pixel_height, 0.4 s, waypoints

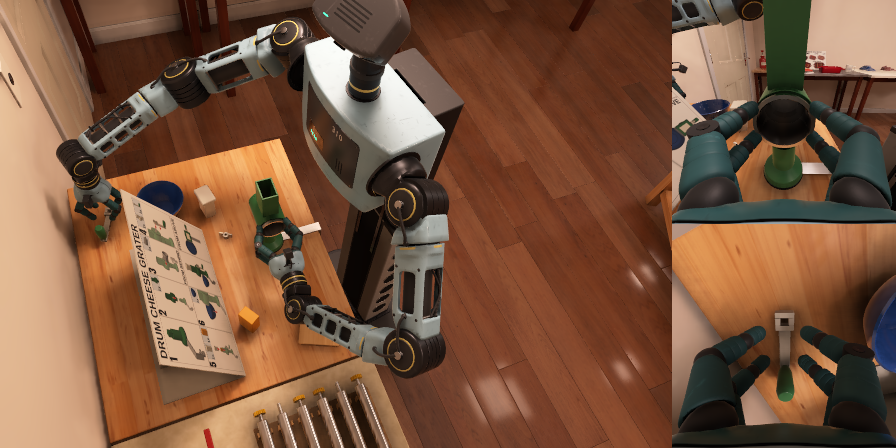R -506 1256 773, 1 100 0, 100 -1 2, 35, tips 19 -26 130, 19 25 130, -19 24 130, -19 -24 130. L -54 1161 679, -36 0 93, 93 -1 36, 50, tips 20 33 130, 19 -33 131, -19 -33 131, -19 33 131. Base. Camera 1301, 7 85 52, 100 -8 0

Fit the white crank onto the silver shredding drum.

R106216012500500500508t500497501i500505501m500505501r500495501 L272229140500500500486t499480495i503533489m503533489r503467489 B500500500
